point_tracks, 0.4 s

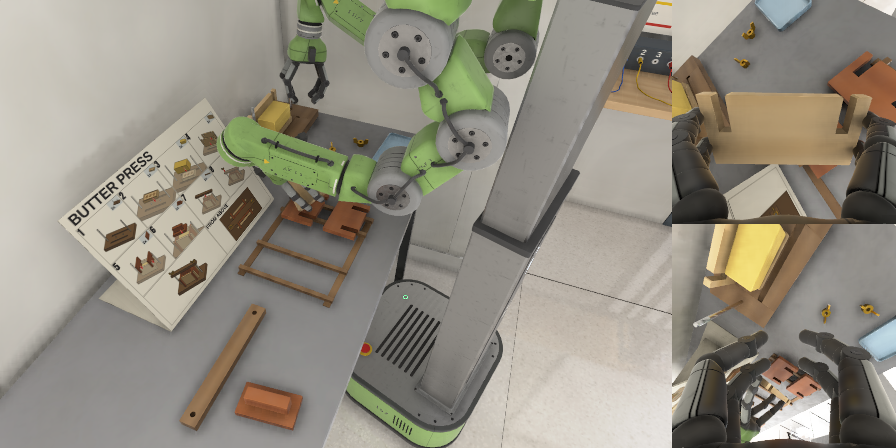R -85 -333 1159, -13 79 60, 95 -7 30, 33, tips 18 -25 146, 18 25 146, -18 25 146, -18 -25 147. L -90 -120 1088, 36 15 92, 47 82 -31, 126, tips 18 86 138, 18 -88 137, -18 -88 137, -18 87 138. Base. Camera 819, 0 -68 -74
0: (306.7, 46.9, 1.086)
1: (292.2, 94.2, 1.151)
2: (312.3, 94.5, 1.167)
3: (0.018, -0.025, 0.146)
4: (0.018, 0.025, 0.146)
5: (-0.018, 0.025, 0.146)
6: (-0.018, -0.025, 0.147)
10: (274.1, 160.1, 0.977)
11: (311.7, 198.0, 1.065)
12: (284.8, 150.5, 1.111)
13: (0.018, 0.086, 0.138)
14: (0.018, -0.088, 0.137)
15: (-0.018, -0.088, 0.137)
16: (-0.018, 0.087, 0.138)
base: (0.000, 0.000, 0.000)

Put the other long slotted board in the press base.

0: (316.8, 44.8, 1.065)
1: (300.2, 94.3, 1.116)
2: (318.8, 94.1, 1.143)
6: (-0.018, -0.025, 0.146)
10: (278.7, 149.9, 0.991)
11: (323.5, 177.6, 1.078)
12: (286.7, 138.0, 1.121)
13: (0.018, 0.072, 0.145)
14: (0.018, -0.066, 0.146)
15: (-0.018, -0.062, 0.147)
16: (-0.018, 0.063, 0.147)
